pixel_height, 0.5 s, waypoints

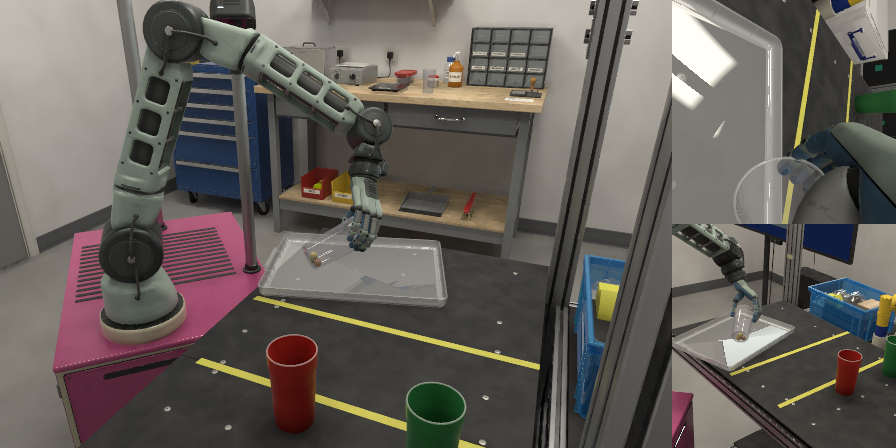R 34 430 940, -49 87 -4, 47 23 -85, 57, tips 12 5 104, 18 74 105, 4 75 105, -11 74 102, -23 71 92. Camera 528, 0 39 92, 100 0 0

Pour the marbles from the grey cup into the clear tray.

R355247070489501526485t500527496i499486499m500492499r500496500l500501500
